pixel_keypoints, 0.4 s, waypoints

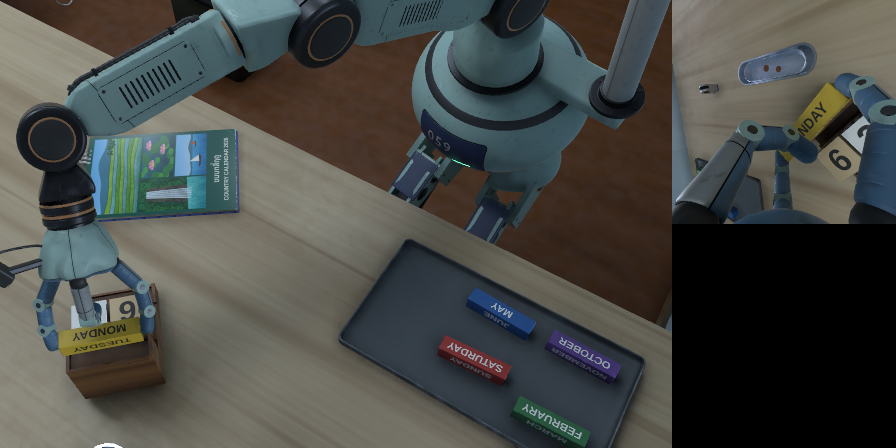R -291 141 888, 12 96 27, -21 -25 95, 83, tips 0 23 109, 56 29 148, -56 29 148. Base. Camera 967, 0 -58 -82

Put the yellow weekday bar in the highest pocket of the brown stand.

R242547514258706521266662505t500500500i488498501m512498501 B500500500
